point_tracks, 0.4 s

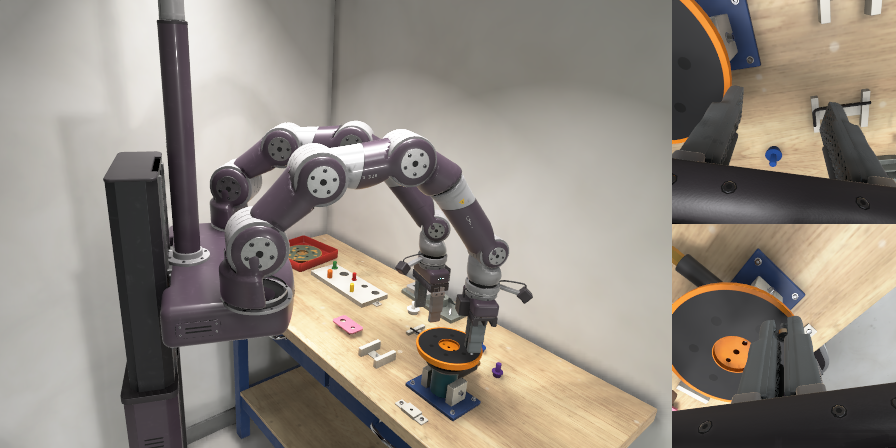R 297 261 1064, -4 94 34, 3 34 -94, 9. L 228 214 1232, -3 94 34, -31 -33 89, 65. Base. Camera 787, 4 -94 -35
0: (479.8, 294.1, 1.024)
1: (470.2, 339.8, 1.078)
2: (474.1, 347.3, 1.051)
10: (430.6, 264.7, 1.192)
11: (418.3, 300.4, 1.270)
12: (434.3, 316.9, 1.194)
base: (0.000, 0.000, 0.000)

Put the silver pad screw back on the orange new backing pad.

0: (457.6, 285.3, 1.076)
1: (448.8, 330.0, 1.127)
2: (452.2, 335.0, 1.108)
10: (426.9, 265.5, 1.271)
11: (426.1, 297.9, 1.357)
12: (419.0, 315.3, 1.269)
